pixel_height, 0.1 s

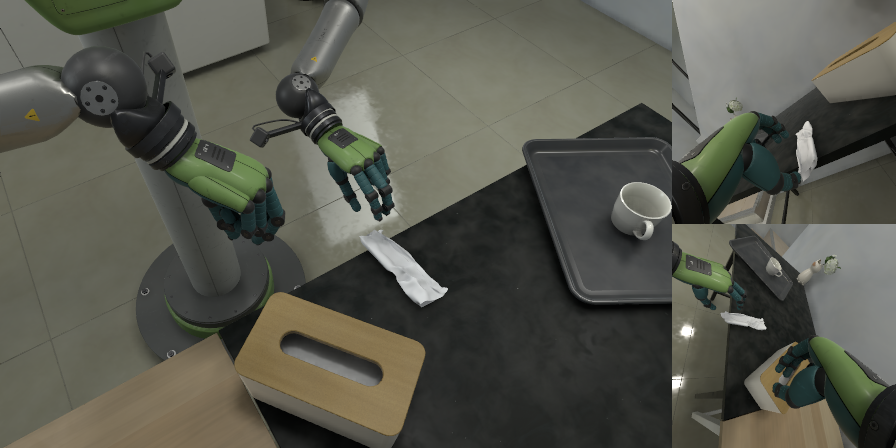R -112 489 363, 0 98 -18, 100 0 -2, 15, tips 15 32 124, 23 61 126, 6 62 125, -10 40 66, -22 39 60. L 49 642 523, 37 83 -43, -53 56 63, 56, tips 15 -12 124, 24 -82 125, 6 -82 125, -10 -40 66, -21 -39 60. Camera 708, 0 80 61, 100 1 0

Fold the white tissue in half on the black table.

R245229220500500500499t500500500m500500500r500500500l500500500 L360206051486503488501t500500500i500500500m500500500r500500500l500500500
